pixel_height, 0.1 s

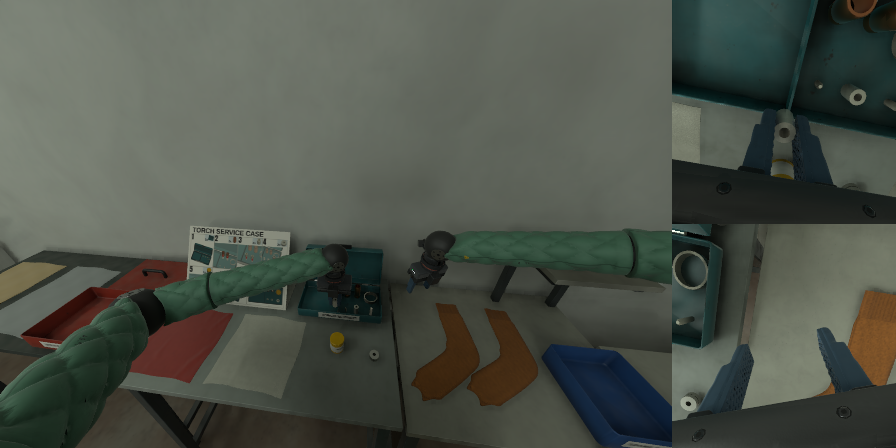R 286 577 572, -7 98 20, 95 1 30, 59. L -5 632 557, 1 100 8, 99 0 -13, 17. Camera 719, 0 49 87, 100 0 0

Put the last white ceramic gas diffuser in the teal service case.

R417286141 L340299078500500500483
